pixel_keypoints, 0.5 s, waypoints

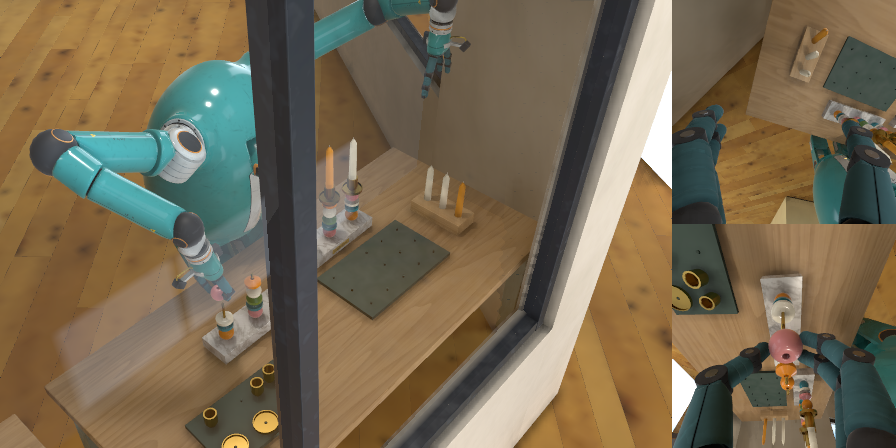R -266 152 1678, 16 60 78, -73 -46 50, 29, tips 0 -23 146, 12 24 147, -12 22 146. L 269 -393 2000, -1 75 66, -44 59 -67, 126, tips 0 75 145, 12 -74 147, -12 -74 147. Base. Camera 1432, 1 -75 -67

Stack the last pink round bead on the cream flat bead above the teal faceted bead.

R370562507390611509381599504t500509497i500491497m500495498 L601224500 B500500500
